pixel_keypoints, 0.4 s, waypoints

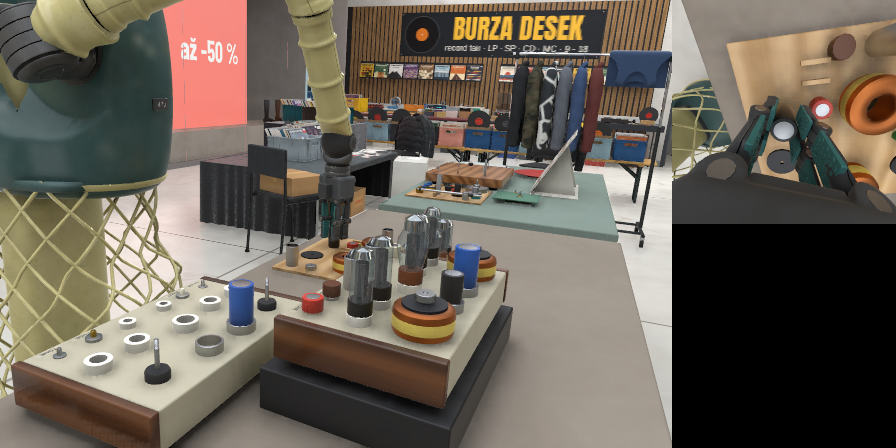R -4 20 1369, -4 97 24, 67 21 -71, 27. Base. Camera 409, 4 -97 -25

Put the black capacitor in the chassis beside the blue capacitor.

R499422486495490480500492493 B500500500
